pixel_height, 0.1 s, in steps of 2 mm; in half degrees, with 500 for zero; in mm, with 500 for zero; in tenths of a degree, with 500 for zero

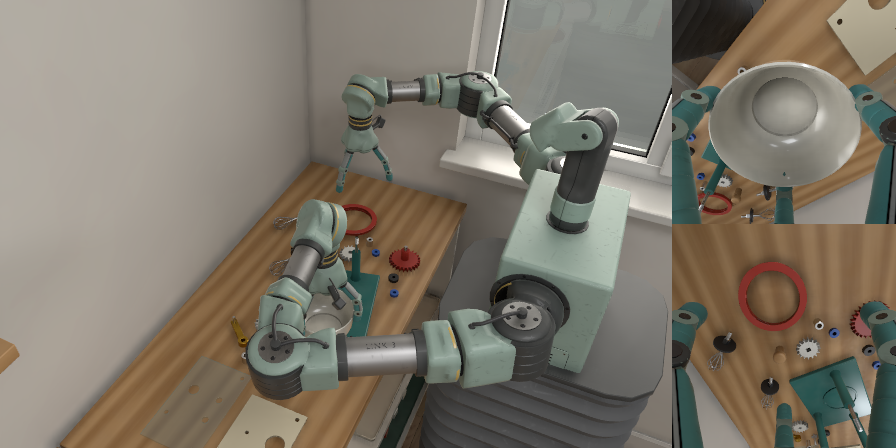R 61 972 1364, 0 100 0, 36 0 -93, 142, tips 0 -81 147, 70 40 147, -70 41 147. L -26 962 866, 0 100 1, -63 1 -78, 120, tips 0 70 148, 58 -34 147, -58 -33 148. Base. Camera 2039, 0 64 77, 100 0 0

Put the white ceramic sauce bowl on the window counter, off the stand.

R358172534500500500500t500500500i500500500m499500500 L320343505499499500485t500495501i489506501m510506501 B500500500
